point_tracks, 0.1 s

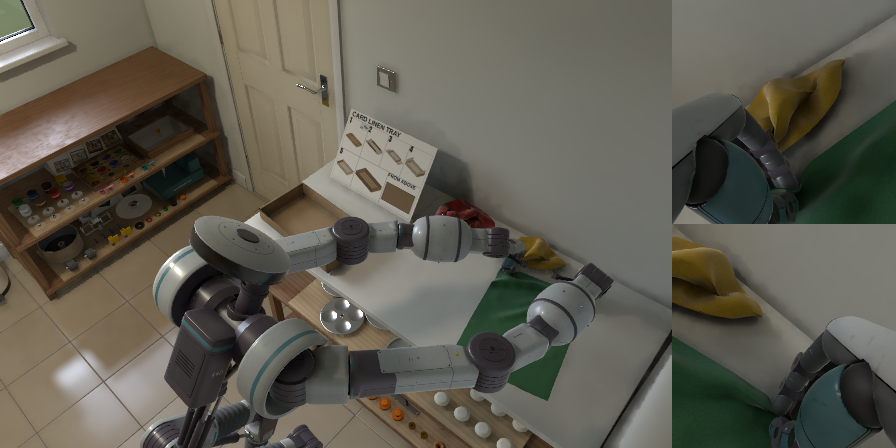R 785 240 1785, 6 70 71, 55 -62 56, 4, tips 23 50 150, 30 72 152, 6 76 153. L 591 155 1885, 6 71 71, -63 58 -52, 0, tips 23 -51 150, 30 -70 153, 6 -74 153. Base. Camera 2293, -6 -71 -71
0: (586.6, 273.3, 1.700)
1: (575.9, 299.5, 1.778)
2: (578.1, 294.3, 1.792)
3: (0.023, 0.050, 0.150)
4: (0.030, 0.072, 0.152)
5: (0.006, 0.076, 0.153)
10: (513.3, 244.5, 1.800)
11: (506.0, 270.1, 1.879)
12: (508.8, 266.4, 1.890)
13: (0.023, -0.051, 0.150)
14: (0.030, -0.070, 0.153)
15: (0.006, -0.074, 0.153)
base: (0.000, 0.000, 0.000)

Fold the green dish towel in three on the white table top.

0: (586.2, 274.0, 1.700)
1: (575.6, 299.9, 1.779)
2: (577.5, 295.5, 1.791)
3: (0.023, 0.054, 0.149)
4: (0.030, 0.068, 0.151)
5: (0.006, 0.073, 0.152)
10: (513.2, 245.2, 1.799)
11: (506.0, 270.7, 1.879)
12: (508.8, 267.1, 1.889)
13: (0.023, -0.056, 0.149)
14: (0.030, -0.065, 0.152)
15: (0.006, -0.072, 0.153)
